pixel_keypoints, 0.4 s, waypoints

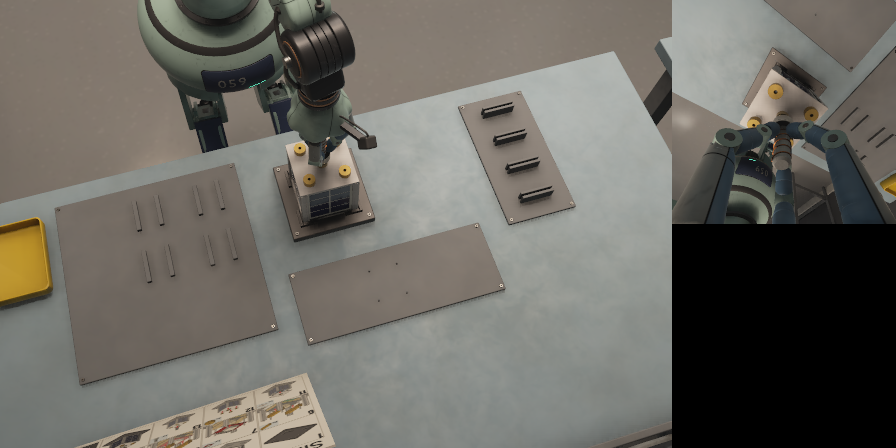R -24 -121 1116, -1 40 92, -94 31 -14, 10, tips 0 -14 146, 10 6 146, -12 7 146. Base. Camera 1136, 0 -41 -91

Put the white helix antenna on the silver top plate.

R484325504491384503479390504t500512494i486491491m515490490 B500500500
